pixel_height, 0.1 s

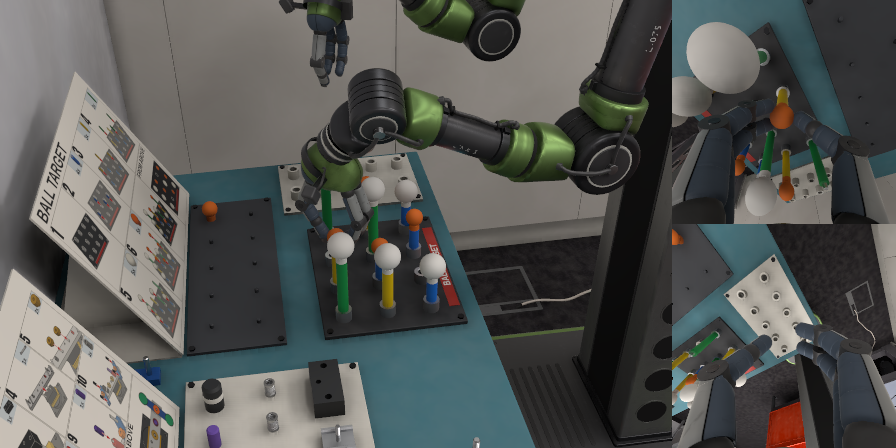R -37 638 1333, 0 100 0, 34 0 94, 26, tips 0 -22 146, 12 21 147, -12 21 147. L -30 733 988, 0 100 -1, -89 0 46, 20, tips 0 18 144, 12 -19 146, -12 -18 145. Base. Camera 843, -2 59 81, 100 4 0

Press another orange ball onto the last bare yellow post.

R328071206500500500500t500500500i500500500m500500500 L333230116500500500506t500503500i500497500m500497500 B500500500
